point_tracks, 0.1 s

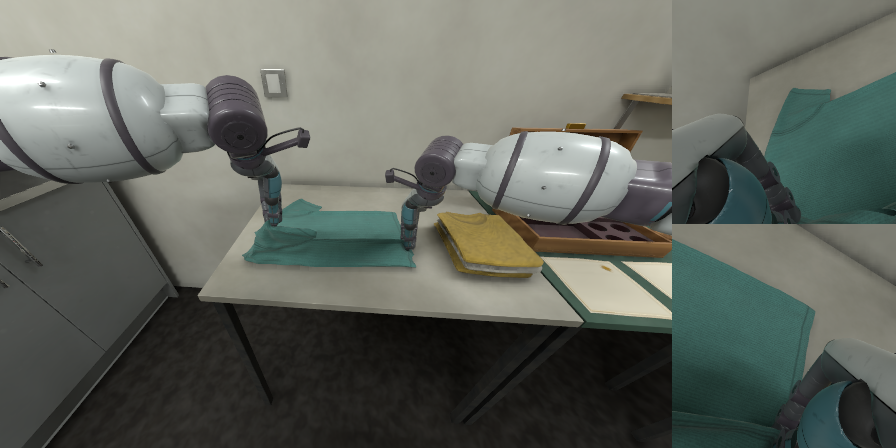R 204 52 641, -7 96 26, 20 -25 95, 0, tips 20 55 154, 29 69 156, 6 59 154. L -149 -18 543, 4 89 45, 23 43 -87, 0, tips 20 -51 154, 29 -61 154, 5 -61 154. Base. Head 3 35. Camera 444, 0 -82 -58
0: (413.1, 199.6, 0.609)
1: (406.7, 242.2, 0.632)
2: (405.9, 240.0, 0.651)
3: (0.020, 0.055, 0.154)
4: (0.029, 0.069, 0.156)
5: (0.006, 0.059, 0.154)
10: (264.8, 165.9, 0.489)
11: (273.6, 217.4, 0.535)
12: (273.7, 214.1, 0.552)
13: (0.020, -0.051, 0.154)
14: (0.029, -0.061, 0.154)
15: (0.005, -0.061, 0.154)
base: (0.000, 0.000, 0.000)
head: (0.052, 0.613)

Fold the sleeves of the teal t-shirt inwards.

0: (413.1, 199.5, 0.609)
1: (406.7, 242.2, 0.631)
2: (406.0, 239.9, 0.650)
3: (0.025, 0.088, 0.139)
4: (0.028, 0.044, 0.145)
5: (0.007, 0.052, 0.149)
10: (260.6, 166.9, 0.460)
11: (269.5, 221.0, 0.507)
12: (270.4, 217.1, 0.525)
13: (0.025, -0.084, 0.139)
14: (0.028, -0.039, 0.144)
15: (0.007, -0.051, 0.148)
